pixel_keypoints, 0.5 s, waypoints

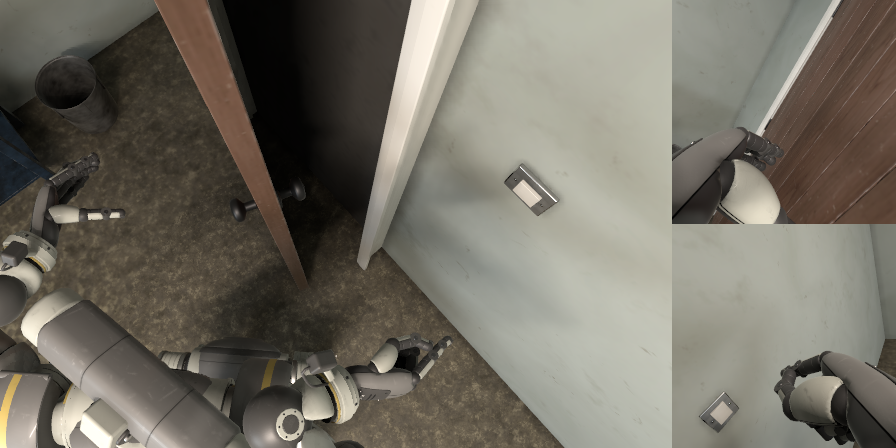R 91 131 654, 36 -67 65, 88 48 0, 0, tips 28 66 80, 24 89 104, 4 34 53, -9 31 50, -18 32 46. L -333 -54 744, 82 -36 45, 52 80 -29, 81, tips 13 10 103, 18 -89 104, 3 -90 105, -10 -90 102, -24 -88 86. Camera 2088, 0 -26 -97

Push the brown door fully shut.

R541780501t500500501i500503498m500500500r500500500l500500500 L252378607337408553334331573
